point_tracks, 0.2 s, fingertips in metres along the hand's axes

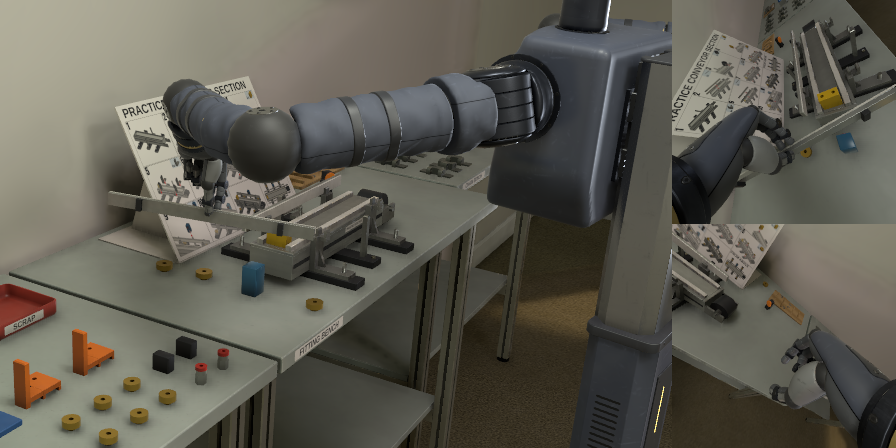R 331 -224 2083, -7 94 33, -88 -22 42, 22, tips 15 21 124, 15 73 125, 7 44 74, -10 40 66, -21 39 60. L -210 -31 1651, -8 94 33, -15 31 -94, 5, tips 15 -37 124, 24 -57 125, 6 -57 125, -10 -42 56, -22 -42 51. Base. Camera 684, 7 -94 -33
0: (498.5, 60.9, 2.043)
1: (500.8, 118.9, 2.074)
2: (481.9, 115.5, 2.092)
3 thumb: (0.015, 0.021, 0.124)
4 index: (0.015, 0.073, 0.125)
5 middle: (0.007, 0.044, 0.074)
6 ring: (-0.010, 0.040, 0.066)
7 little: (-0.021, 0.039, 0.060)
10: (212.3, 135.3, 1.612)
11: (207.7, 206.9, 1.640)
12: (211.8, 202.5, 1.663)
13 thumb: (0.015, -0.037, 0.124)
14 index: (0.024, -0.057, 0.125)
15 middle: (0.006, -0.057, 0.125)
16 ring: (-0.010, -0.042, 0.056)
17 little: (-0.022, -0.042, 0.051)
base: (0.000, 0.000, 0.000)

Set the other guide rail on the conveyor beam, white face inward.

3 thumb: (0.015, 0.020, 0.124)
10: (239.3, 129.0, 1.637)
11: (236.5, 199.2, 1.668)
12: (236.8, 195.6, 1.686)
13 thumb: (0.017, -0.054, 0.118)
14 index: (0.022, -0.049, 0.122)
15 middle: (0.005, -0.049, 0.121)
17 little: (-0.021, -0.042, 0.051)
